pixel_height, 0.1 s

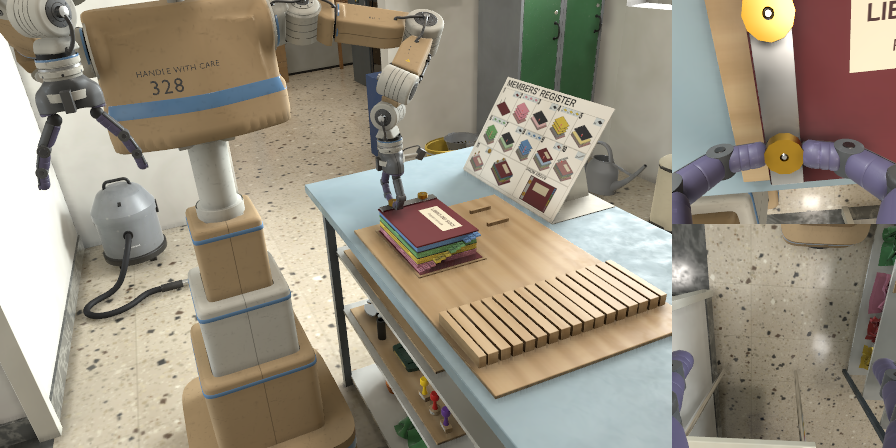R -414 285 811, 0 100 0, 94 0 35, 126, tips 0 -74 146, 0 74 147. L 82 600 1232, 0 100 -1, 28 -1 -96, 18, tips 0 18 129, 0 -17 130. Base. Camera 679, -5 46 89, 99 10 0

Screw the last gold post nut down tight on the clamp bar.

R093170395500500500500 L393205080500560499485t500492496i500514492 B500500500
